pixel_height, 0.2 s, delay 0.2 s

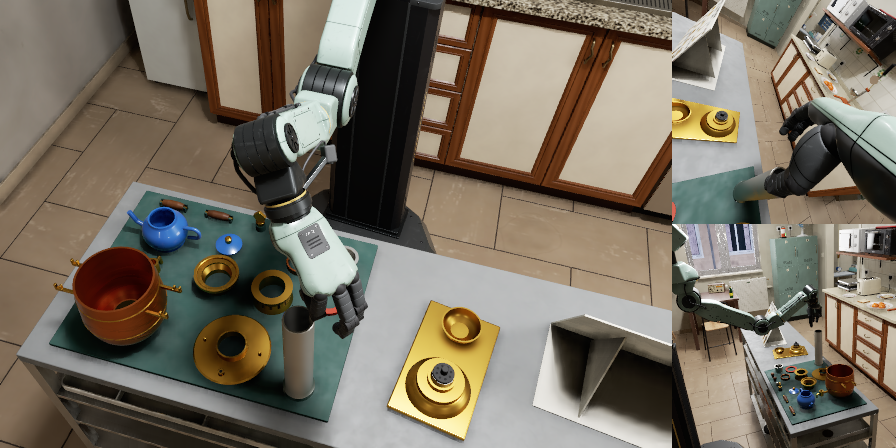R 18 788 502, 0 100 0, 59 0 -81, 74, tips 19 9 149, 31 103 150, 8 103 150, -13 48 80. Base. Camera 1093, 3 77 64, 100 -4 0

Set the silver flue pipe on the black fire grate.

R297305289500472500499t500500500i500500500m500500500r500500499 B500500500
